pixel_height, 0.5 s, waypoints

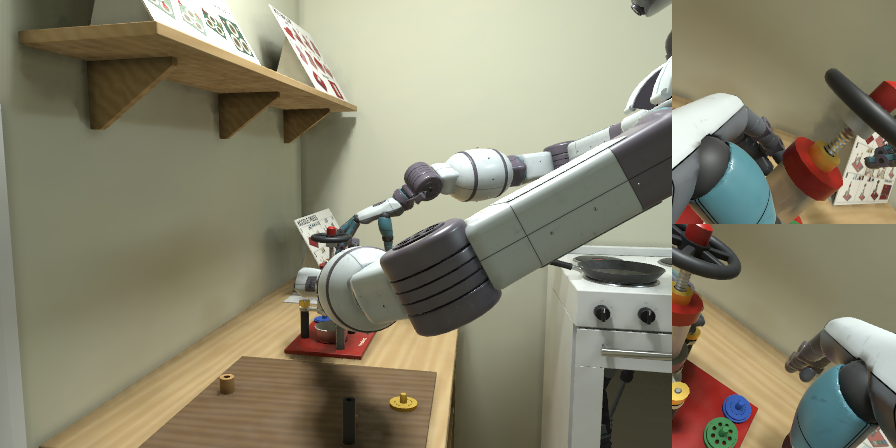R 78 261 1480, -17 98 3, -97 -17 15, 119, tips 21 -14 152, 30 130 154, 6 130 154. L -14 309 1316, 36 33 87, 92 1 -38, 69, tips 22 -13 153, 30 -102 155, 6 -103 155. Base. Camera 457, 0 12 99, 100 1 0

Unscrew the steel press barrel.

R364254195t500500500i500500500m500500500 L328285148498566500501t500500500i500500500m500500500 B500500500
